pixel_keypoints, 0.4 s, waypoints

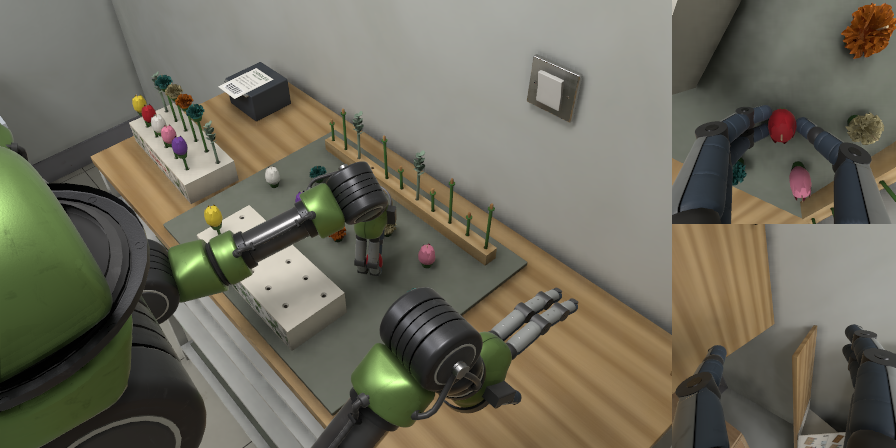R 242 156 775, 77 -7 64, 27 -87 -41, 126, tips 0 -75 146, 12 74 147, -12 74 147. L 70 62 1159, 8 70 70, 28 -69 66, 26, tips 0 21 146, 12 -21 147, -12 -22 147. Base. Camera 909, -8 -71 -70

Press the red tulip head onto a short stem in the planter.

R634720500i500500500m500500500 L536462488540527484537543494t500485494i500512496m500511496 B500500500
